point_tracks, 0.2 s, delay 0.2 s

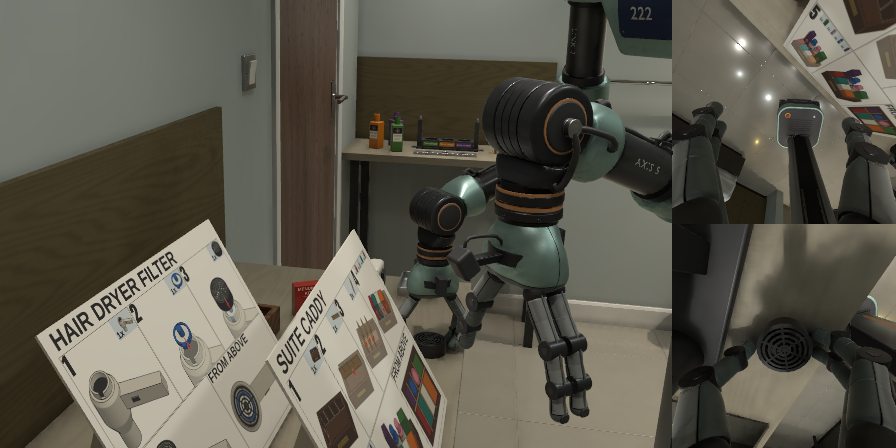R 162 203 1274, -2 96 29, 97 -6 24, 62, tips 0 -40 145, 12 39 146, -12 39 146. L 169 135 699, -1 96 29, -45 -26 85, 126, tips 0 75 145, 12 -74 147, -12 -74 147. Base. Camera 581, 2 -96 -29
0: (432.1, 275.4, 1.239)
1: (406.1, 342.2, 1.264)
2: (450.2, 337.8, 1.284)
3: (0.000, -0.040, 0.145)
4: (0.012, 0.039, 0.146)
5: (-0.012, 0.039, 0.146)
10: (523.6, 245.5, 0.664)
11: (466.1, 334.7, 0.761)
12: (568.1, 401.0, 0.636)
13: (0.000, 0.075, 0.145)
14: (0.012, -0.074, 0.147)
15: (-0.012, -0.074, 0.147)
base: (0.000, 0.000, 0.000)

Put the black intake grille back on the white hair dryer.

0: (432.1, 275.4, 1.239)
1: (409.6, 341.9, 1.266)
2: (446.8, 338.2, 1.282)
3: (0.000, -0.033, 0.146)
4: (0.012, 0.031, 0.146)
5: (-0.012, 0.032, 0.146)
10: (523.5, 245.2, 0.664)
11: (466.1, 334.6, 0.761)
12: (568.1, 400.6, 0.637)
